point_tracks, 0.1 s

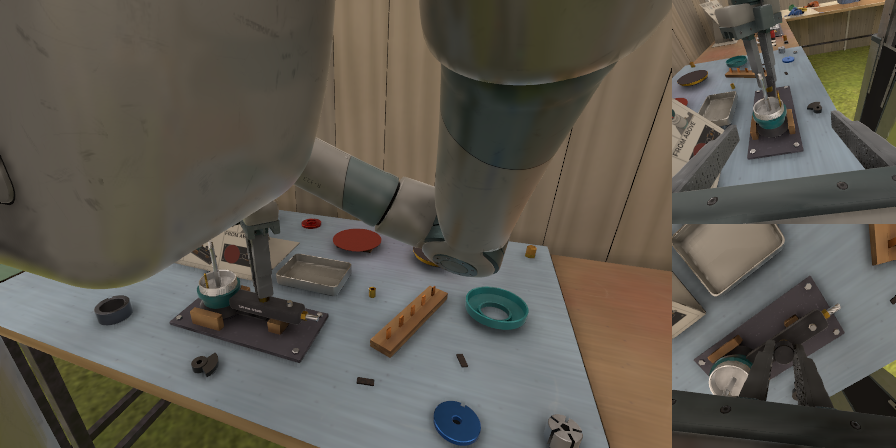R -125 102 601, 2 91 42, 43 37 -83, 26. L -342 49 633, 85 50 -16, -39 40 -83, 128. Base. Camera 431, -2 -91 -42
0: (252.9, 218.4, 0.552)
1: (258.0, 276.5, 0.620)
2: (265.0, 290.2, 0.582)
10: (93.5, 217.2, 0.652)
11: (105.2, 271.7, 0.571)
12: (175.1, 233.1, 0.694)
base: (0.000, 0.000, 0.000)

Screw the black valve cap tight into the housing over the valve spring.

0: (252.6, 218.0, 0.552)
1: (256.8, 274.1, 0.627)
2: (265.9, 292.2, 0.576)
10: (93.4, 217.1, 0.652)
11: (105.1, 271.7, 0.571)
12: (175.0, 233.1, 0.694)
